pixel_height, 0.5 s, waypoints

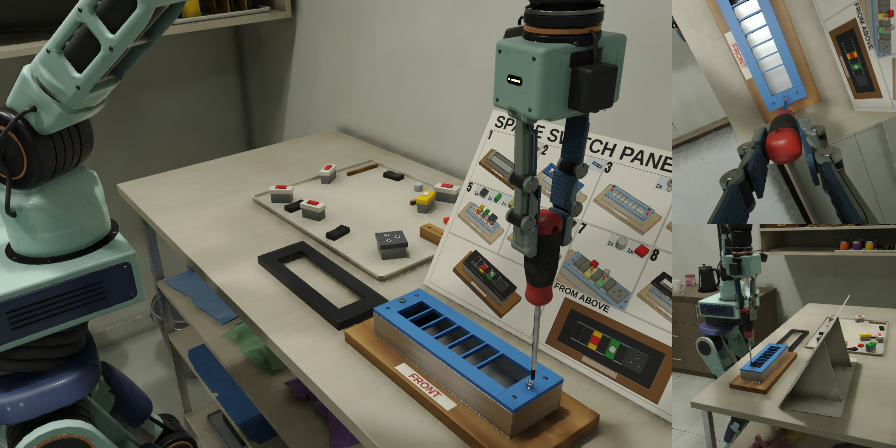R 188 280 546, 1 100 0, 90 -1 44, 31. Base. Camera 545, -2 44 90, 100 6 0

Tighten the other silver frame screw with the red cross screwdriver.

R542232259500500500491 B500500500
